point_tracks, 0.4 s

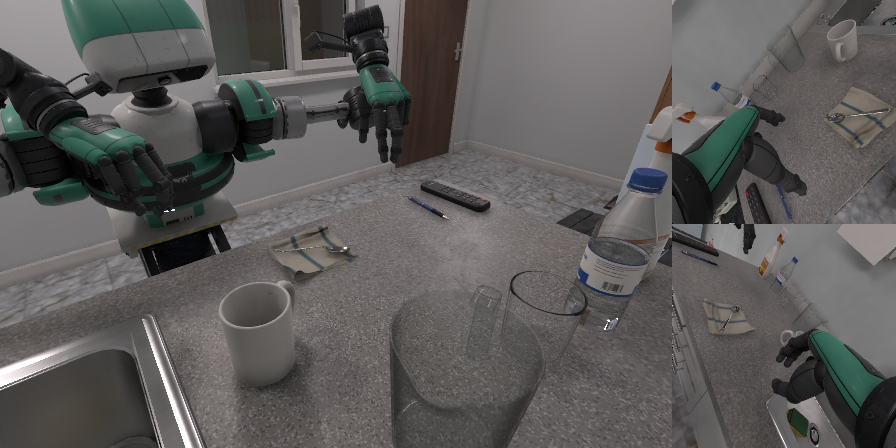R -264 -26 519, 22 88 42, 93 -6 -36, 26, tips 15 26 124, 24 67 126, 6 67 125, -10 41 66, -21 39 59. L 72 -143 670, 2 88 48, -32 -45 83, 96, tips 15 12 123, 24 -105 125, 6 -106 125, -10 -40 66, -22 -39 59. Camera 1282, -2 -87 -49
0: (108.4, 119.7, 0.468)
1: (136.8, 205.6, 0.527)
2: (161.2, 203.1, 0.510)
3: (0.015, 0.026, 0.124)
4: (0.024, 0.067, 0.126)
5: (0.006, 0.067, 0.125)
6: (-0.010, 0.041, 0.066)
7: (-0.021, 0.039, 0.059)
10: (376.9, 74.6, 0.612)
11: (362.2, 136.7, 0.718)
12: (388.3, 154.2, 0.621)
13: (0.015, 0.012, 0.123)
14: (0.024, -0.105, 0.125)
15: (0.006, -0.106, 0.125)
16: (-0.010, -0.040, 0.066)
17: (-0.022, -0.039, 0.059)

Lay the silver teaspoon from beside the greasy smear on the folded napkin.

done
